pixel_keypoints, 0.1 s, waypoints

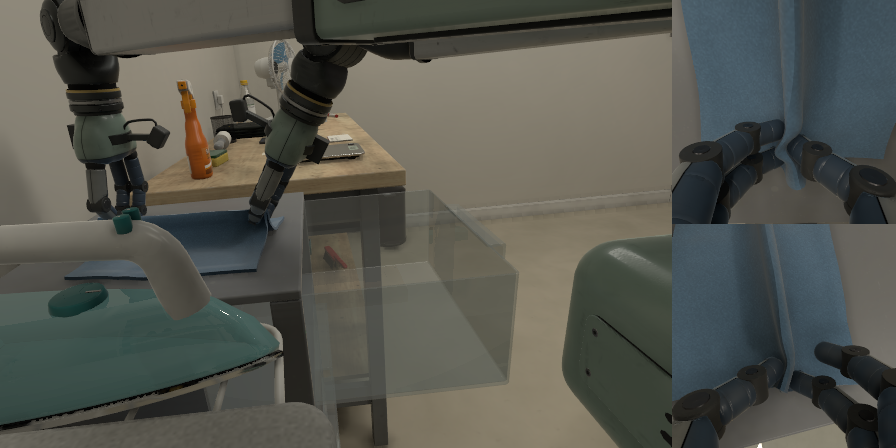R -107 -18 552, -44 78 45, 8 -46 88, 12, tips 0 -9 145, 12 30 147, -12 10 146. L -299 -5 564, 1 92 38, -6 38 -92, 0, tips 0 10 146, 12 -7 146, -12 -5 147. Camera 1092, -8 -93 -35

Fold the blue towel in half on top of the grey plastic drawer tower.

R456340507419462510425450502t500501499i500500500m500496499 L269341509283475503293466510t500478488i500516493m500518490
